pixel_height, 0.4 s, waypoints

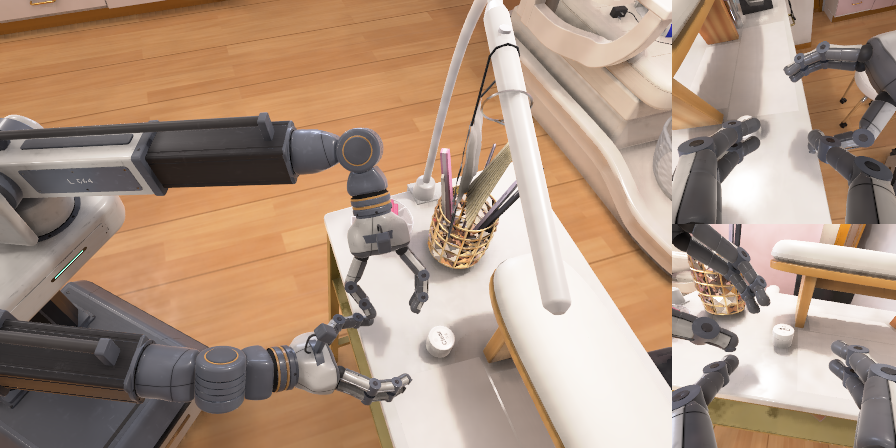R 71 699 275, 89 35 29, 36 -17 -92, 100, tips 0 -59 145, 12 59 146, -12 58 146. L 89 670 338, 21 70 -68, -98 17 -13, 52, tips 0 35 145, 12 -34 146, -12 -34 147. Camera 766, 0 80 59, 100 0 0

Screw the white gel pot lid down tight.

done
